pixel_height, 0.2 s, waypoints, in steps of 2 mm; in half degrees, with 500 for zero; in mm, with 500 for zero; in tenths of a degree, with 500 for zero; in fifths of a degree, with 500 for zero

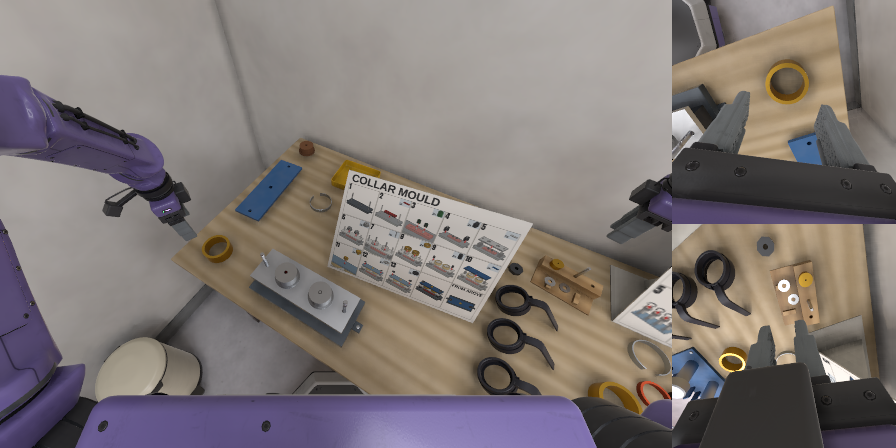R 602 460 303, -1 100 0, 68 1 73, 24. L -379 537 378, -1 100 0, -51 0 86, 69. Base. Head 0 55. Camera 1518, 0 82 57, 100 0 0

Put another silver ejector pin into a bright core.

R624242506501502499500 L185223491
